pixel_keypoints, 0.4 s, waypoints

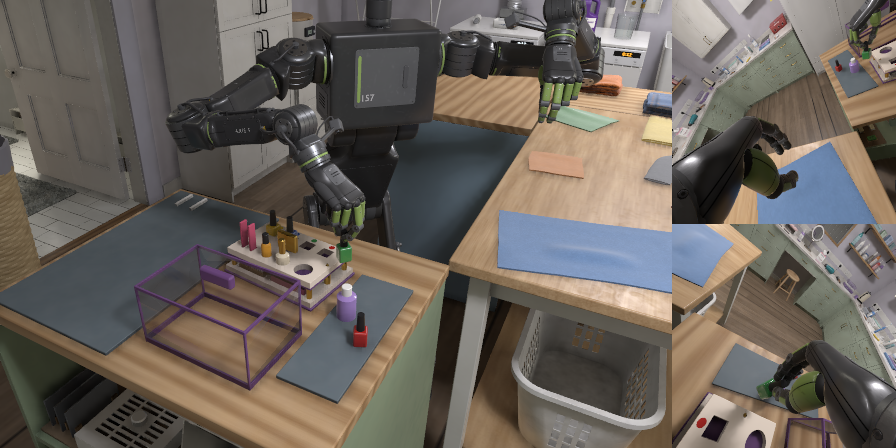R 15 15 1046, -1 87 49, 79 31 -52, 5, tips 15 35 124, 24 56 125, 7 56 126, -11 43 56, -22 42 51. L 444 -236 1162, -1 87 49, 17 -49 86, 32, tips 15 -23 124, 24 -70 125, 7 -70 125, -10 -41 66, -21 -39 60. Base. Camera 698, 1 -87 -50

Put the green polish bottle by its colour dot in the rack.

R496410549491490544500492551t500510497i499496499m500494497r500500500l500500500 L718248500t500500500i500501500m500501500r500500500l500500500 B500500500
